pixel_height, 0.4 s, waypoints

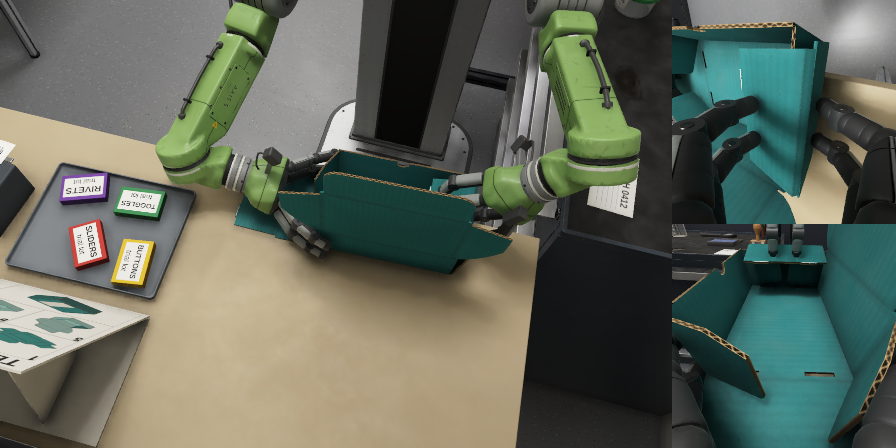R 14 815 465, 94 26 -20, -20 -5 -98, 126, tips 18 -87 138, 18 85 140, -18 82 142, -18 -82 142. L 206 778 425, -51 85 11, 83 53 -18, 48, tips 19 35 146, 18 -30 146, -18 -30 146, -18 34 146. Base. Camera 841, 2 88 47, 100 -2 0

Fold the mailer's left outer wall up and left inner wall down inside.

R334204026500500500500t500503501i500494503m500495502r500506502 L453218056494500470486t500493500i500509498m500509498r500490499
